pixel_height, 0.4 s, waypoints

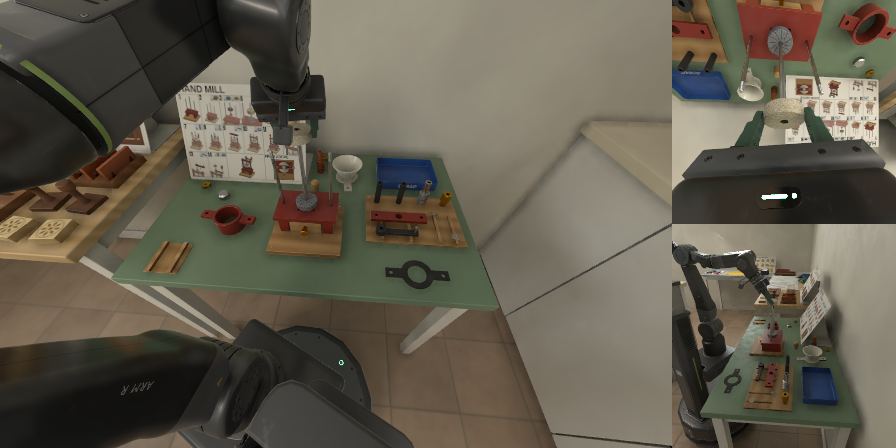R -79 230 433, -6 84 54, -99 0 -10, 57. Base. Head -61 50. Camera 525, 0 77 64, 100 0 0

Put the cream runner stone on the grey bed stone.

R303179171500500500490 B500500500
